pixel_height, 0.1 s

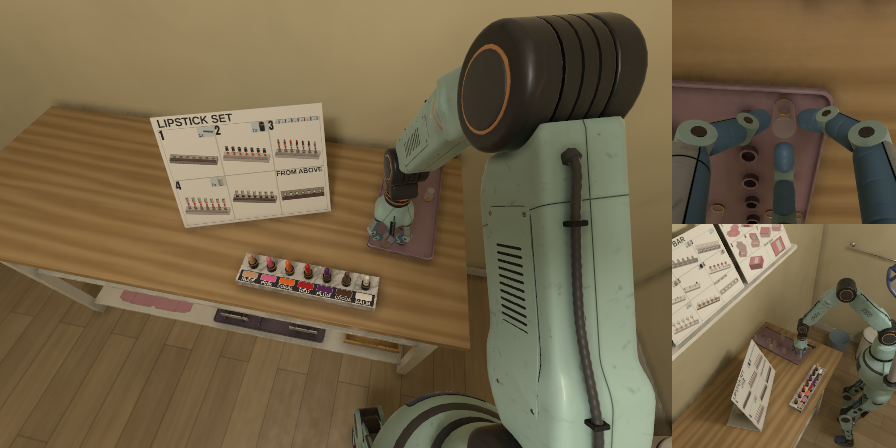R 136 690 434, 0 100 0, -75 0 67, 26, tips 0 -21 147, 18 11 146, -18 11 147. Base. Head -3 56. Camera 746, 0 83 56, 100 0 0

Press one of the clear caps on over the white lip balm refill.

R386235047500500500500i500500500m500500500 B500500500
